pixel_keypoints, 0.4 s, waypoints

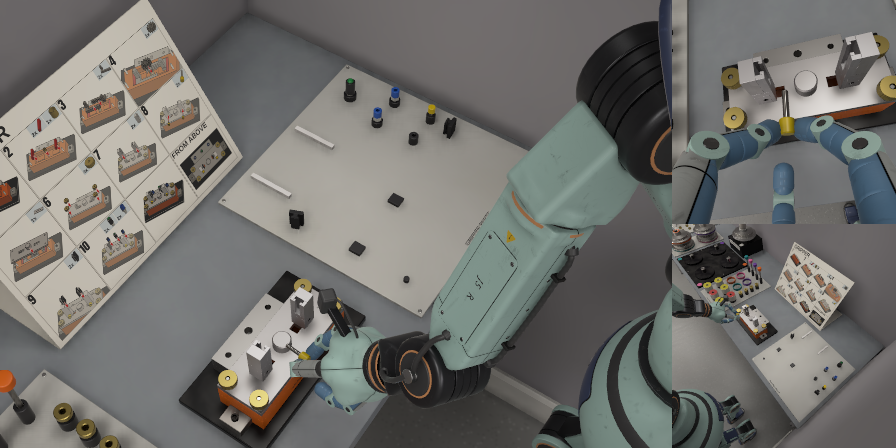R -32 176 1152, -56 12 82, 82 -1 57, 26, tips 0 -11 147, 13 9 148, -31 17 147. Base. Camera 1153, 0 -58 -81

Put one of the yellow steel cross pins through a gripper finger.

R519750531452754529470742522t500503499i496495498m500500500
